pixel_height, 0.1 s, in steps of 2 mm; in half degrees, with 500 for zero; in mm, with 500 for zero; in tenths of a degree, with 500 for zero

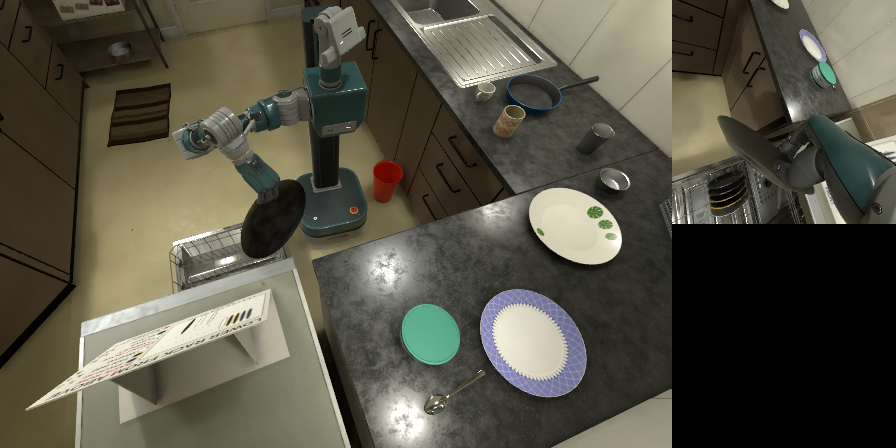R -190 732 500, -14 99 -2, 87 11 -49, 0, tips 16 37 123, 21 50 125, 6 49 124, -12 48 121, -27 49 109. Base. Camera 1729, 1 88 48, 100 -1 0

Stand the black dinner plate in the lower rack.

R267196488500500500500t499530485i497472483m499492495r501496498l501500500 B500500500
